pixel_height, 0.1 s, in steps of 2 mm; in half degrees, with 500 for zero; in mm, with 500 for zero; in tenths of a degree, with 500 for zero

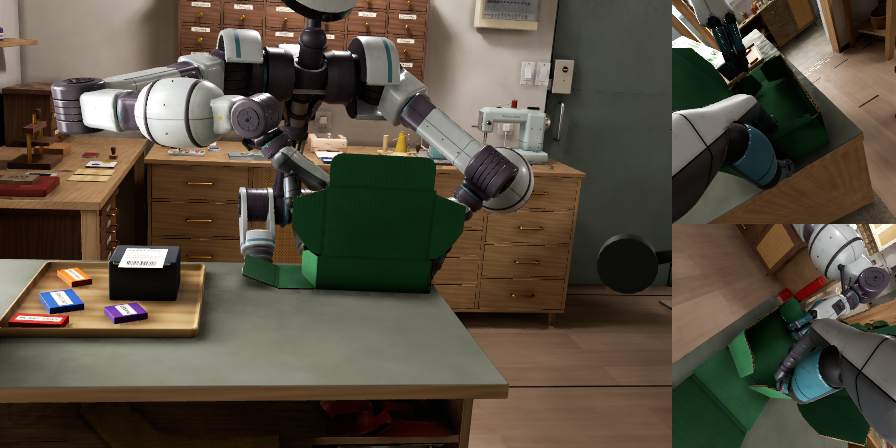R -37 394 1505, 2 94 -34, 97 7 25, 0, tips 22 58 151, 30 71 156, 6 63 154. L 211 478 1537, 1 100 0, 100 -1 10, 12, tips 22 -48 151, 30 -79 154, 6 -80 153. Base. Camera 1361, 1 24 97, 100 -6 0

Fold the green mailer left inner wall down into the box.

R306230483500500500501t501505498i499489496m500498499 L423271442500500500488t501497498i500502500m500502499 B500500500
